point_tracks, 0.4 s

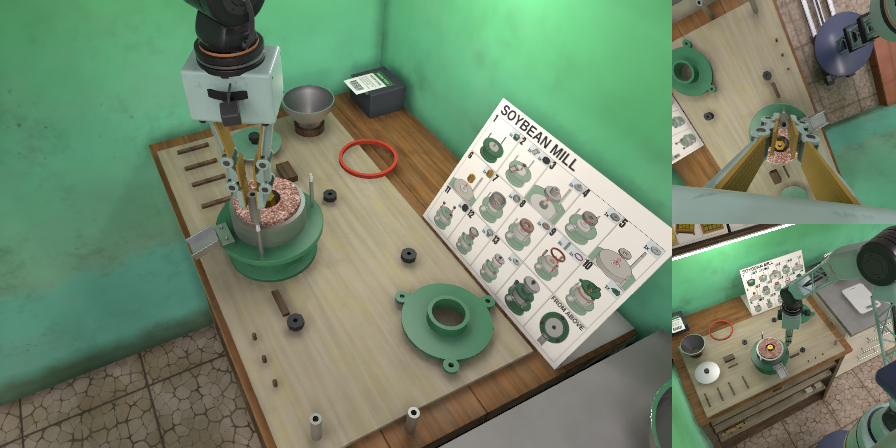R -138 -52 865, 0 70 72, -100 -6 6, 17. Base. Camera 835, 0 -70 -72
0: (241.9, 131.2, 0.779)
1: (262.3, 191.9, 0.864)
2: (240.1, 190.6, 0.866)
base: (0.000, 0.000, 0.000)

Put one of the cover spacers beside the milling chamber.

0: (242.2, 136.5, 0.786)
1: (260.2, 196.0, 0.871)
2: (244.3, 195.1, 0.873)
